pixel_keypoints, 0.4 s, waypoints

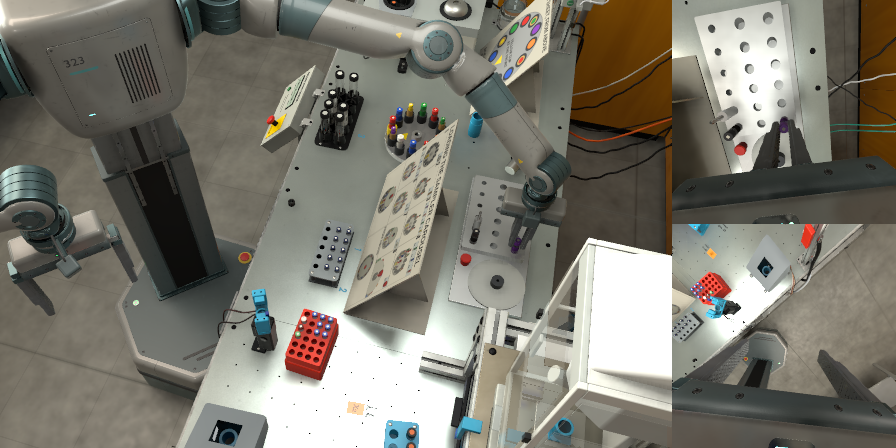R -408 109 1071, 0 55 83, -90 37 -25, 128. L 428 41 1518, 0 56 83, 96 23 -15, 16. Base. Camera 2254, 0 -56 -83

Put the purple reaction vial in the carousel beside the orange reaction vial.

R230540500298570500211623500 L694475491685521493676518491 B500500500
